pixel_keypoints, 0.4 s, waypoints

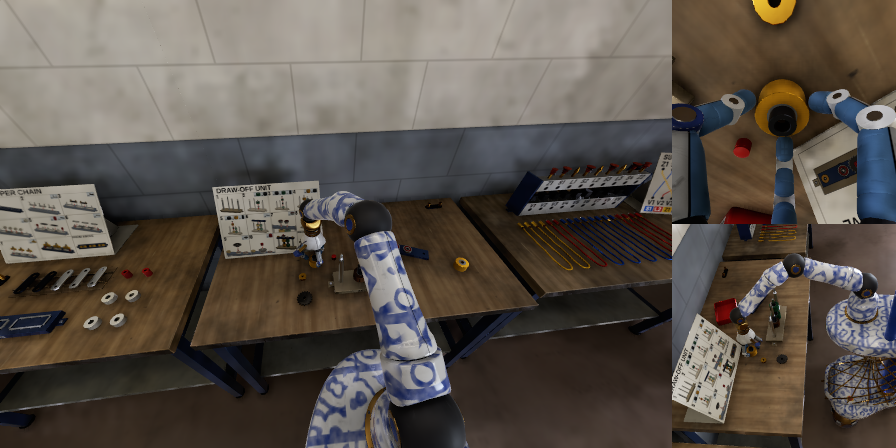R -87 137 918, 0 73 68, -44 -62 66, 52, tips 0 -37 146, 29 17 147, -28 17 146. Base. Camera 1621, 0 -73 -68

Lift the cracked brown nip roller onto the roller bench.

R477486382486533391475512401t500498500i505503500m494503500 B500500500
